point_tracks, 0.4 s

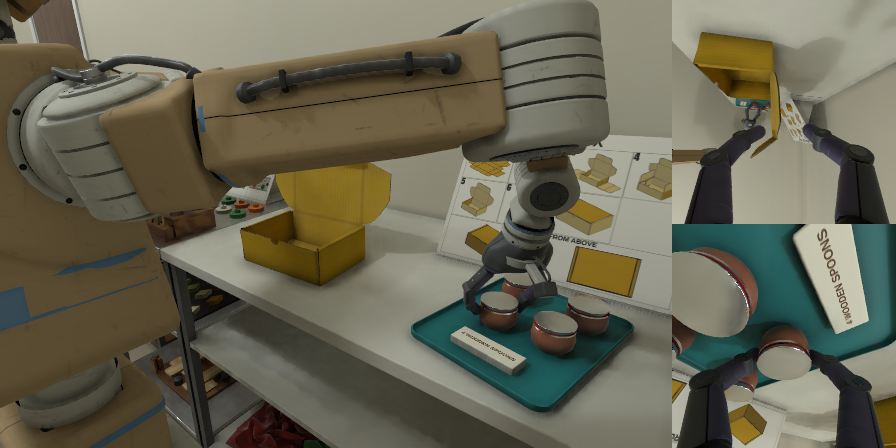R 254 130 639, 1 77 64, -100 4 -3, 49, tips 0 -33 145, 0 32 146. L -189 -187 1037, 76 61 -25, 48 -25 84, 43, tips 0 30 146, 0 -30 147. Base. Camera 1178, -3 -94 -33
0: (517.6, 249.8, 0.563)
1: (518.3, 304.4, 0.640)
2: (475.2, 306.3, 0.639)
3: (0.000, -0.033, 0.145)
4: (0.000, 0.032, 0.146)
10: (228.4, 124.0, 1.066)
11: (268.5, 148.5, 1.063)
12: (252.9, 150.9, 1.010)
13: (0.000, 0.030, 0.146)
14: (0.000, -0.030, 0.147)
base: (0.000, 0.000, 0.000)

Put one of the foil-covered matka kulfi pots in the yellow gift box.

0: (512.5, 211.2, 0.552)
1: (509.0, 271.7, 0.629)
2: (474.7, 273.2, 0.628)
3: (0.000, 0.000, 0.133)
4: (0.000, -0.013, 0.125)
10: (228.4, 124.0, 1.066)
11: (268.5, 148.4, 1.063)
12: (253.0, 150.8, 1.010)
